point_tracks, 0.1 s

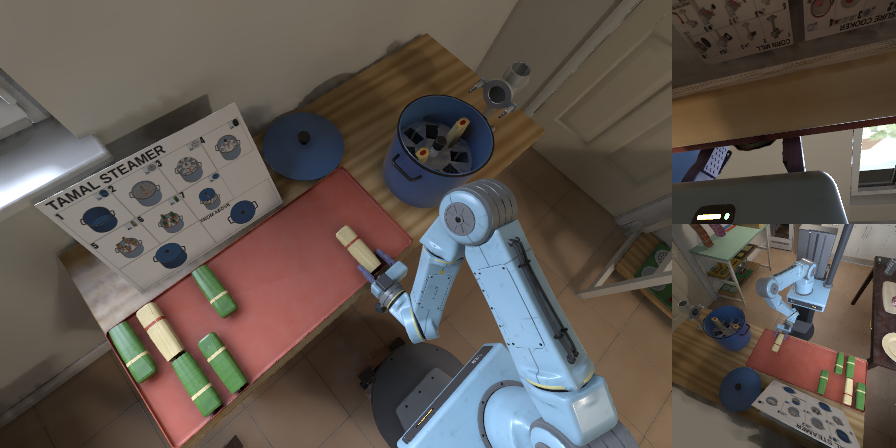R 73 116 839, -65 -59 48, -75 59 -29, 57. Base. Camera 1655, 8 -37 -93
0: (396.2, 299.1, 0.781)
1: (373.1, 257.9, 0.850)
2: (351.7, 276.3, 0.828)
base: (0.000, 0.000, 0.000)

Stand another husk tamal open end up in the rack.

0: (396.4, 299.6, 0.793)
1: (373.6, 257.2, 0.853)
2: (352.4, 275.4, 0.829)
